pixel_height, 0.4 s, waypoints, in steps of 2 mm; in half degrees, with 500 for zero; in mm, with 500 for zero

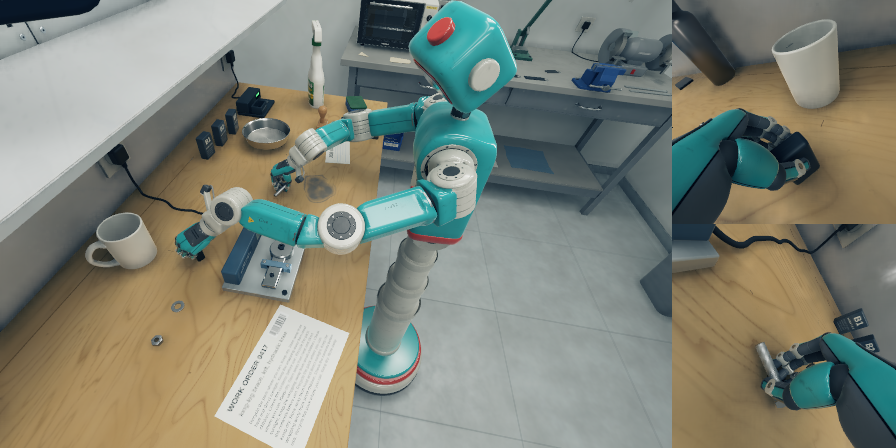R -114 560 646, 0 100 0, -99 0 16, 7, tips 10 20 82, 14 40 84, 3 35 83, -8 33 81, -18 33 72. L -275 524 413, -32 88 35, 74 0 67, 15, tips 10 -16 82, 14 -41 82, 3 -40 83, -8 -39 80, -18 -35 72. Camera 1550, 5 73 68, 100 -6 0

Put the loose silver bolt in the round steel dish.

R280185498500500500493t501519493i499490496m500494497r501496498l500500500 L188240517500500500485t501479493i499510497m500505497r500503499l500499500
